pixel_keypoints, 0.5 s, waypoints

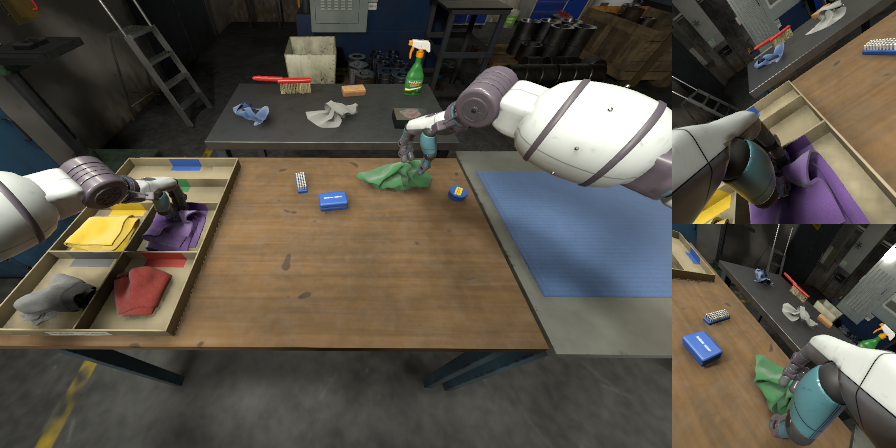R 220 -174 715, 0 64 77, -42 -70 58, 44, tips 21 26 153, 30 90 154, 6 90 154. L -475 -31 763, 0 64 77, 0 77 -64, 4, tips 17 -46 152, 30 -70 154, 6 -73 155. Base. Head 0 50. Camera 1408, 0 -64 -77

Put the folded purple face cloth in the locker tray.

R588347500584418496569397503t500500500i500500500m500500500 L321441491339494487345480498t506507501i499493500m500497498 E499500
